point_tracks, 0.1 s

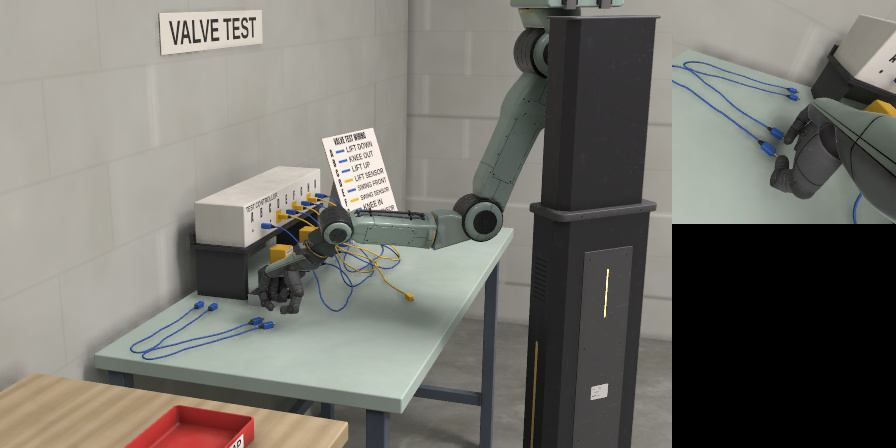R -138 210 2105, -14 99 7, -76 -15 64, 12, tips 22 35 129, 23 78 130, 8 53 89, -14 48 80. Base. Camera 748, -1 -97 -24
0: (283.3, 262.1, 2.097)
1: (281.3, 313.6, 2.095)
2: (271.7, 310.8, 2.115)
3: (0.022, 0.035, 0.129)
4: (0.023, 0.078, 0.130)
5: (0.008, 0.053, 0.089)
6: (-0.014, 0.048, 0.080)
base: (0.000, 0.000, 0.000)

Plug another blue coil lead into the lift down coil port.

0: (281.5, 262.4, 2.095)
1: (279.4, 314.0, 2.093)
2: (270.0, 311.1, 2.113)
5: (0.008, 0.052, 0.089)
6: (-0.014, 0.048, 0.079)
